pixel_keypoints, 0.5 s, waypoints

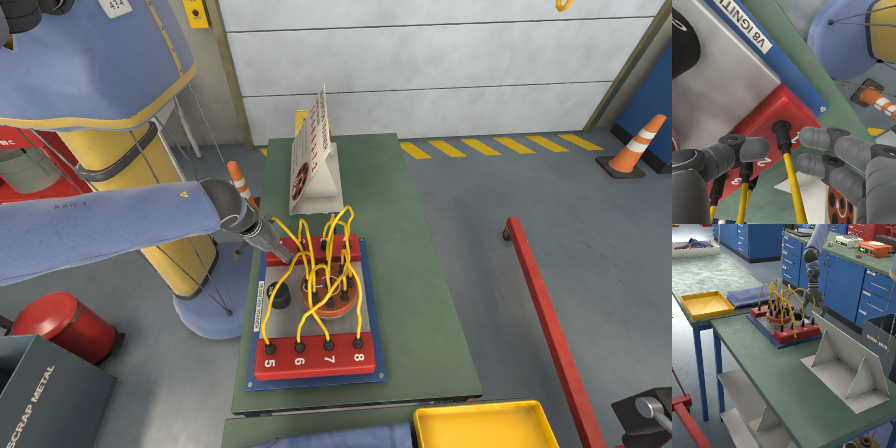R -170 61 903, 15 31 94, -73 -60 32, 27, tips 0 -26 159, 15 24 160, -15 24 160. Base. Camera 808, -1 -66 -75

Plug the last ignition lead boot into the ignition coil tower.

R394482404417512419412494417t500500500i500500500m500500500 B500500500
